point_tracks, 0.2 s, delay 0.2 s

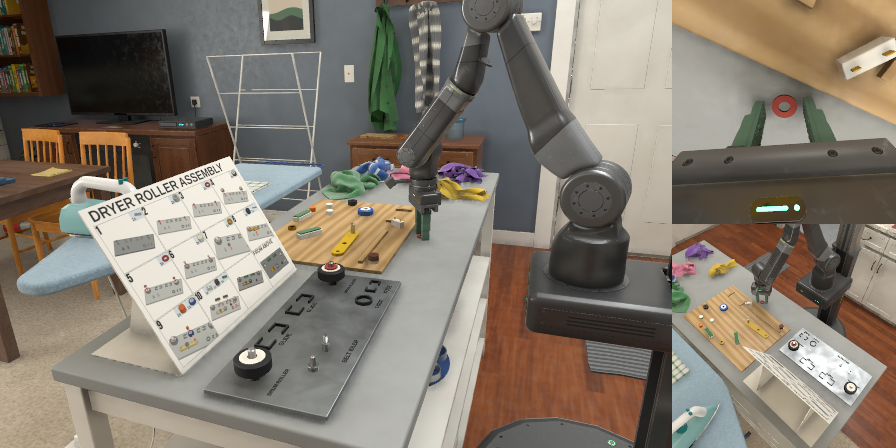R 231 23 1347, 4 94 33, -14 -32 94, 41. Base. Camera 484, -4 -94 -33
0: (422.2, 188.2, 1.308)
1: (424.9, 235.5, 1.319)
2: (417.9, 227.9, 1.376)
base: (0.000, 0.000, 0.000)

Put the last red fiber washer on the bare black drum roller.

0: (421.9, 187.3, 1.308)
1: (422.2, 232.1, 1.337)
2: (419.8, 229.4, 1.357)
